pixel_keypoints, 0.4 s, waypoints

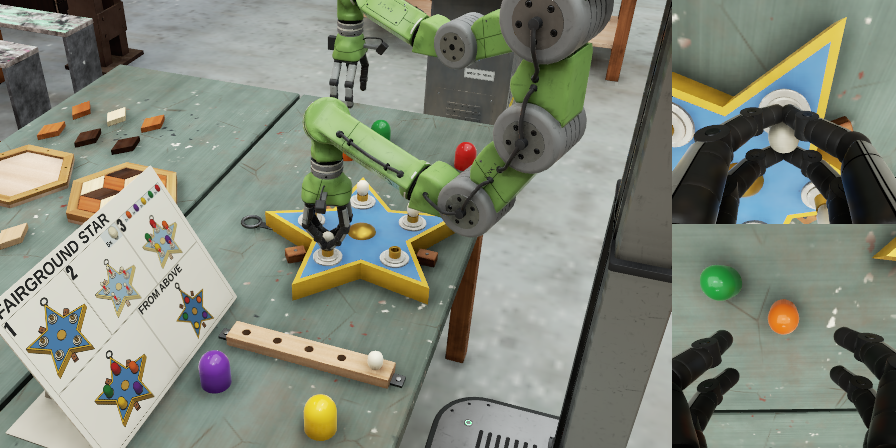R 33 -315 1802, 0 82 57, -34 53 -78, 82, tips 18 -49 147, 18 49 147, -18 49 147, -18 -49 147. L -16 26 1462, 0 82 57, -99 -9 13, 0, tips 19 3 146, 18 -7 147, -18 -5 146, -18 5 146. Base. Camera 941, 0 -82 -57

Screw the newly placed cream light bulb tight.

R513231500520290501506317498t500500500i500500500m500500500r500500500 L490440500488515504494523496t500484491i500526485m500523487r500477487
